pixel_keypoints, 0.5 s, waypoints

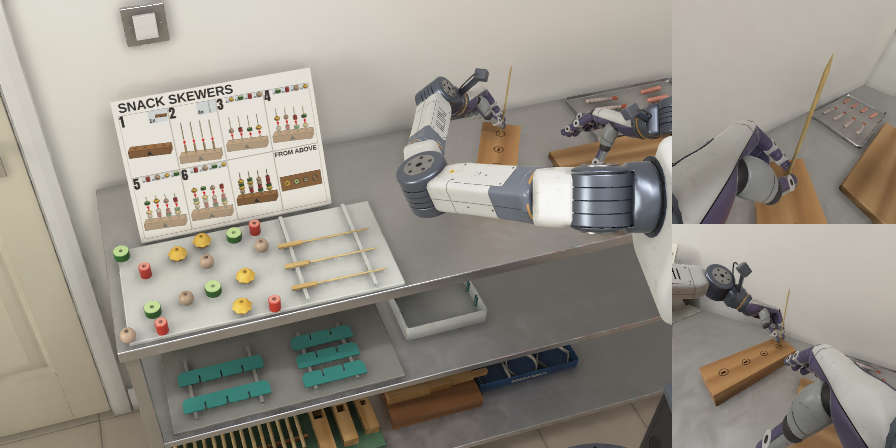R 511 -154 1747, -47 65 59, -30 -75 59, 96, tips 15 -12 123, 21 106 124, 4 106 125, -13 107 122, -28 104 102. L 380 -240 1935, 72 56 41, -14 70 -70, 0, tips 15 -35 125, 16 -56 125, 6 -45 62, -10 -43 56, -22 -42 51. Base. Camera 1261, -1 -72 -69

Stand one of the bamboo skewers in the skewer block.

R780326500 L629298502t501491498i501510496m500500500r500500500l500500500 B500500500
